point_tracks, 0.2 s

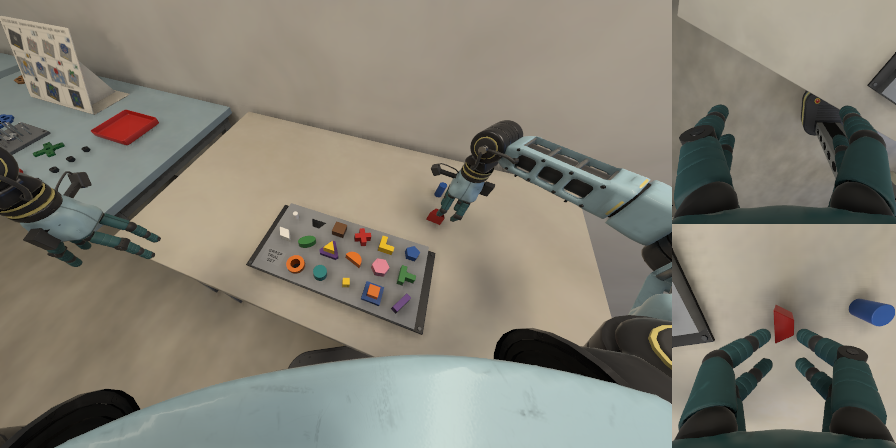R 317 -40 628, 0 55 83, 49 -73 48, 26, tips 19 -21 131, 19 21 131, -19 21 131, -19 -21 131. L -436 50 441, 0 55 83, 99 -10 7, 112, tips 19 66 131, 19 -66 131, -19 -66 131, -19 66 131. Base. Camera 560, 0 -55 -83
0: (469.5, 177.7, 0.528)
1: (446.1, 214.4, 0.617)
2: (450.1, 203.0, 0.639)
3: (0.019, -0.021, 0.131)
4: (0.019, 0.021, 0.131)
5: (-0.019, 0.021, 0.131)
6: (-0.019, -0.021, 0.131)
10: (48.7, 211.9, 0.341)
11: (148.7, 244.5, 0.445)
12: (77.7, 252.0, 0.436)
13: (0.019, 0.066, 0.131)
14: (0.019, -0.066, 0.131)
15: (-0.019, -0.066, 0.131)
16: (-0.019, 0.066, 0.131)
base: (0.000, 0.000, 0.000)

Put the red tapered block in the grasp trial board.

0: (469.1, 178.1, 0.528)
1: (445.7, 214.6, 0.618)
2: (449.8, 203.2, 0.639)
10: (48.4, 212.0, 0.341)
11: (148.6, 244.5, 0.445)
12: (77.6, 252.1, 0.436)
